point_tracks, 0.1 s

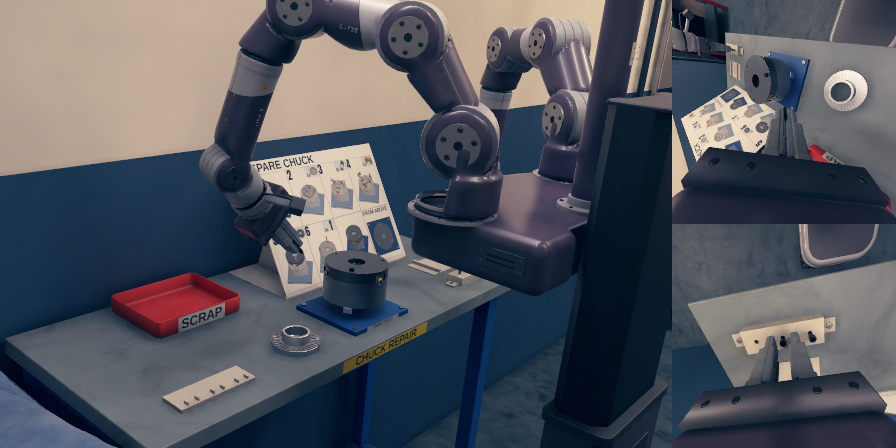R 315 86 1686, -7 95 30, -67 18 -72, 20. L -80 34 1275, 42 55 73, -52 80 -30, 4. Base. Camera 616, 7 -95 -30
0: (475.4, 210.8, 1.650)
1: (473.1, 257.5, 1.701)
2: (464.2, 261.2, 1.672)
10: (257.1, 204.1, 1.187)
11: (286.7, 247.6, 1.271)
12: (294.1, 236.6, 1.278)
base: (0.000, 0.000, 0.000)

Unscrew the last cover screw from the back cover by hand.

0: (475.3, 205.3, 1.645)
1: (473.1, 252.4, 1.696)
2: (464.0, 256.0, 1.667)
10: (257.1, 204.2, 1.187)
11: (287.4, 246.6, 1.271)
12: (293.4, 237.6, 1.277)
